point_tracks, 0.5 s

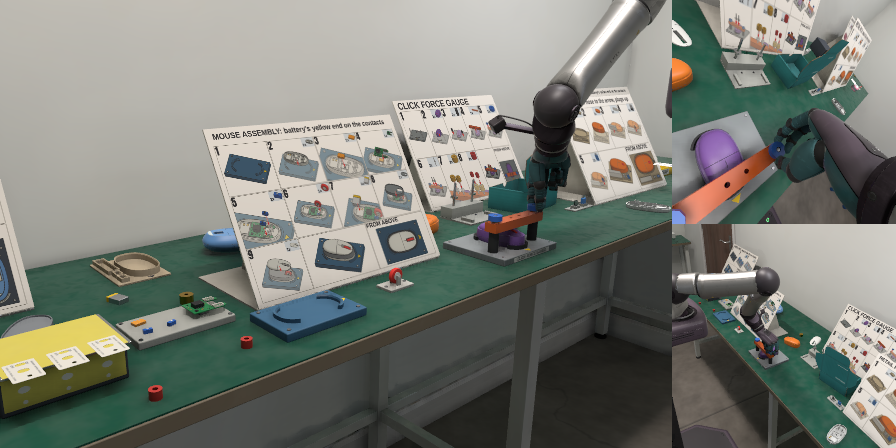R 411 -41 1280, 0 96 27, 29 -26 92, 11, tips 11 33 123, 26 62 126, 5 55 123, -10 43 56, -22 42 51. Base. Camera 1187, 1 -96 -27
0: (541.4, 144.4, 1.248)
1: (536.4, 204.8, 1.266)
2: (536.4, 201.3, 1.294)
3: (0.011, 0.033, 0.123)
4: (0.026, 0.062, 0.126)
5: (0.005, 0.055, 0.123)
6: (-0.010, 0.043, 0.056)
7: (-0.022, 0.042, 0.051)
base: (0.000, 0.000, 0.000)

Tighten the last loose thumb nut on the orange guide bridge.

0: (541.1, 144.4, 1.248)
1: (536.1, 204.2, 1.271)
2: (536.1, 202.0, 1.290)
3: (0.030, 0.067, 0.106)
4: (0.020, 0.038, 0.115)
5: (0.006, 0.052, 0.122)
6: (-0.011, 0.042, 0.056)
7: (-0.021, 0.041, 0.052)
